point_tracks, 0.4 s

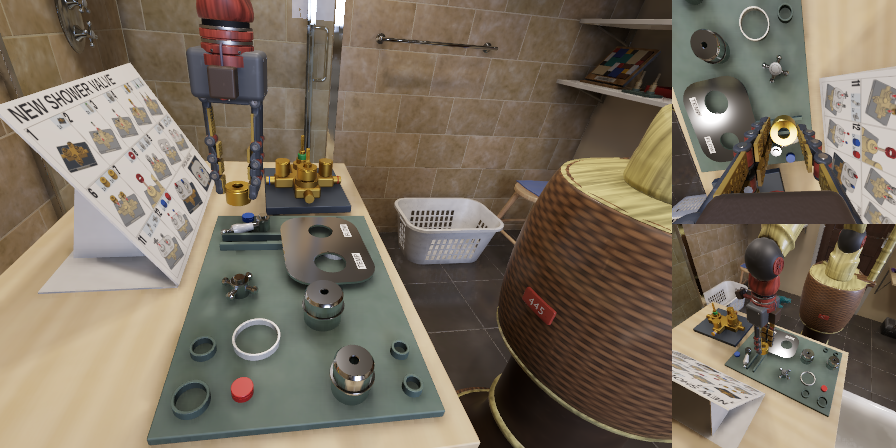R -150 -66 516, -8 86 51, -100 -4 -8, 37. Camera 372, 8 -86 -51
0: (230.5, 97.0, 0.456)
1: (255.3, 180.4, 0.519)
2: (217.4, 178.4, 0.514)

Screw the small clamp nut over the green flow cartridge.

0: (248.5, 75.2, 0.501)
1: (267.8, 153.5, 0.567)
2: (236.2, 153.0, 0.557)
